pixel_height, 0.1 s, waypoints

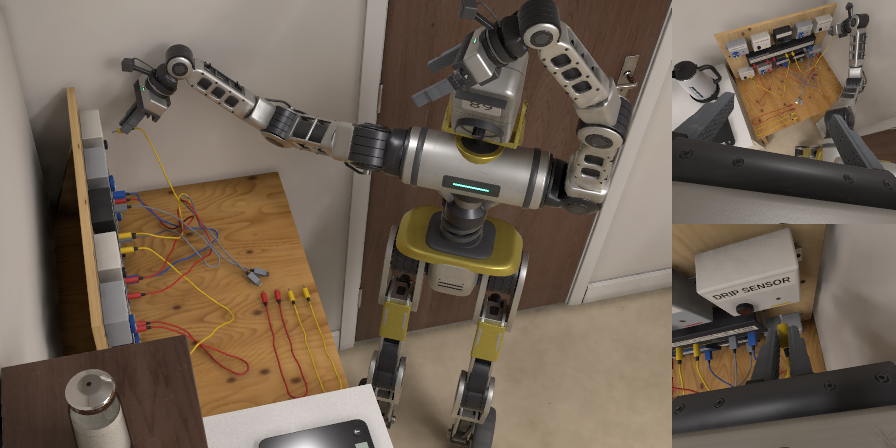R -422 1364 1633, -63 76 -17, -26 0 97, 12. L 196 911 1232, -73 67 14, 29 12 95, 110. Base. Camera 1646, 3 71 70, 100 -5 0

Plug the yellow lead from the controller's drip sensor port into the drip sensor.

R118125283500499500488 L428080735501500501500 B500500500
